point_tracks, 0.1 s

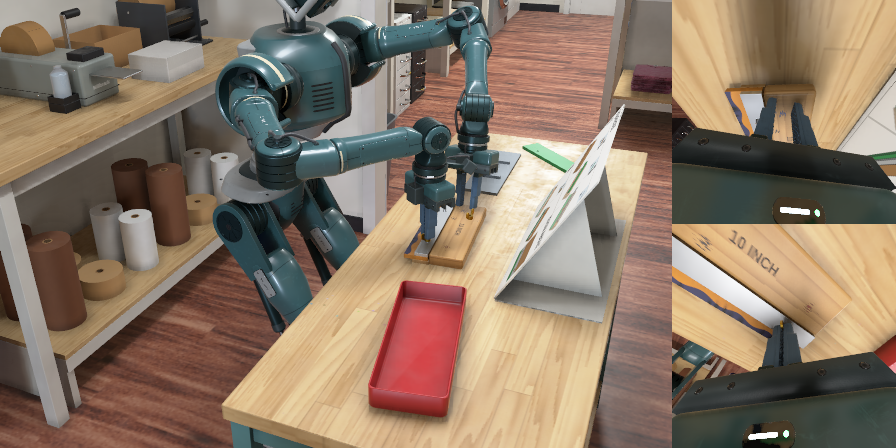R 189 16 1505, 3 89 46, 48 39 -78, 2. L 293 -50 1646, -5 96 28, 81 20 -55, 22. Base. Camera 760, -3 -89 -46
0: (428.7, 177.0, 1.450)
1: (423.9, 228.5, 1.514)
2: (430.3, 232.9, 1.496)
10: (471.3, 147.9, 1.613)
11: (474.5, 202.6, 1.634)
12: (457.3, 199.1, 1.658)
base: (0.000, 0.000, 0.000)

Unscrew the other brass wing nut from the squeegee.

0: (428.7, 176.9, 1.448)
1: (422.7, 229.4, 1.509)
2: (431.4, 231.8, 1.499)
10: (471.1, 149.8, 1.615)
11: (474.4, 204.4, 1.637)
12: (457.3, 200.8, 1.661)
